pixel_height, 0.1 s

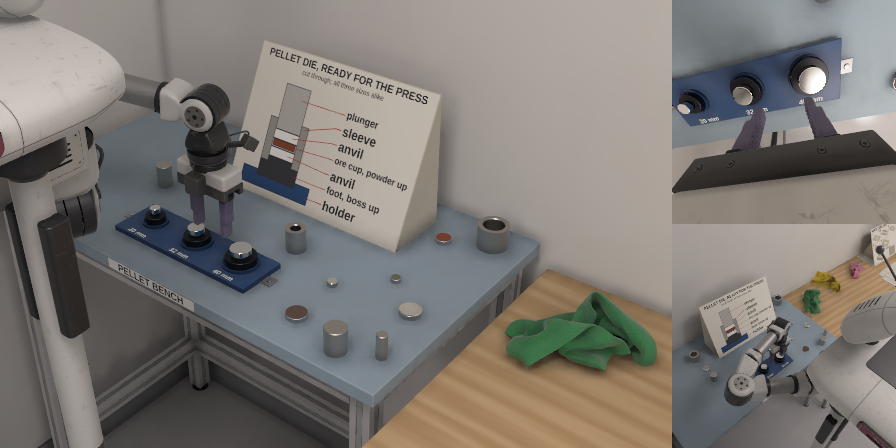R -214 904 1420, -1 100 1, 79 2 -61, 55. Base. Camera 992, 0 54 84, 100 0 0

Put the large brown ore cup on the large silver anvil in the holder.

R233235087500500499500 B500500500
